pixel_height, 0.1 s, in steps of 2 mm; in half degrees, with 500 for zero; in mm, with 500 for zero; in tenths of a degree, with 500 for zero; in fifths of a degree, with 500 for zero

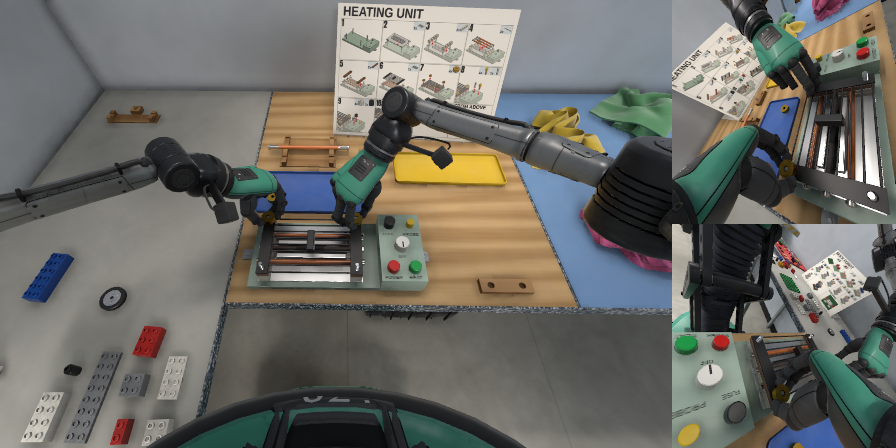R 42 496 359, -1 100 0, -76 0 -65, 17, tips 16 31 124, 23 63 125, 5 64 125, -10 42 57, -22 41 51. L -137 496 362, -1 100 -1, -76 -1 -65, 18, tips 15 -30 124, 23 -64 125, 6 -63 125, -10 -43 56, -22 -42 51. Base. Head 0 52. Camera 1362, 0 82 57, 100 0 0

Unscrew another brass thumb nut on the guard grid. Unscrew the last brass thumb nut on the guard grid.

R355216433500455499485t499521492i499490497m500488495r500501499l501499501 L267216433501455500485t503475491i498513496m500510496r500500500l500500500 B500500500
